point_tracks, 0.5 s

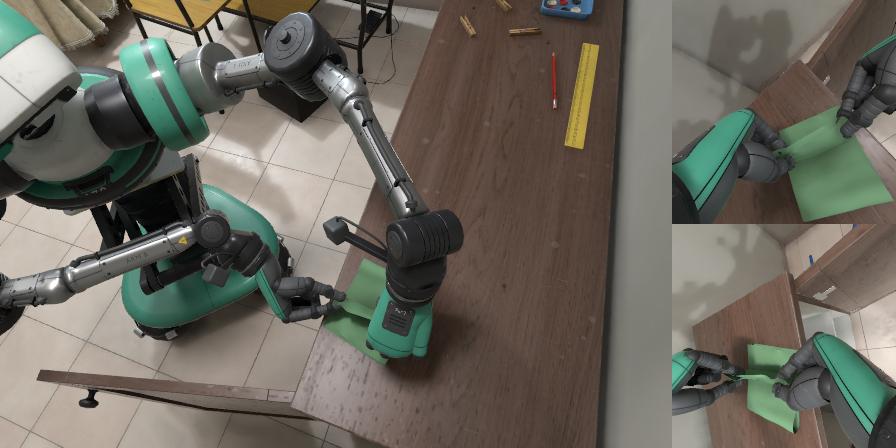R 1 124 636, 99 9 9, -12 91 39, 0, tips 15 37 124, 17 50 125, 6 44 68, -10 41 61, -21 40 55. L 82 150 602, 20 22 95, 35 -93 14, 0, tips 14 -40 125, 16 -52 126, 6 -44 66, -10 -41 59, -21 -41 53. Camera 1454, -8 -48 -88
0: (259.0, 296.1, 0.625)
1: (336.2, 296.1, 0.632)
2: (334.8, 306.6, 0.640)
3: (0.015, 0.037, 0.124)
4: (0.017, 0.050, 0.125)
5: (0.006, 0.044, 0.068)
6: (-0.010, 0.041, 0.061)
7: (-0.021, 0.040, 0.055)
10: (383.2, 324.7, 0.487)
11: (392.3, 316.8, 0.603)
12: (387.9, 329.6, 0.600)
13: (0.014, -0.040, 0.125)
14: (0.016, -0.052, 0.126)
15: (0.006, -0.044, 0.066)
16: (-0.010, -0.041, 0.059)
17: (-0.021, -0.041, 0.053)

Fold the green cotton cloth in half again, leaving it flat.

0: (252.2, 310.8, 0.634)
1: (328.5, 312.0, 0.640)
2: (327.0, 322.1, 0.649)
3: (0.016, 0.042, 0.123)
4: (0.018, 0.044, 0.123)
6: (-0.011, 0.041, 0.060)
10: (372.5, 348.5, 0.496)
11: (384.4, 333.5, 0.612)
12: (380.0, 346.2, 0.610)
13: (0.016, -0.048, 0.122)
14: (0.018, -0.044, 0.123)
16: (-0.011, -0.042, 0.059)
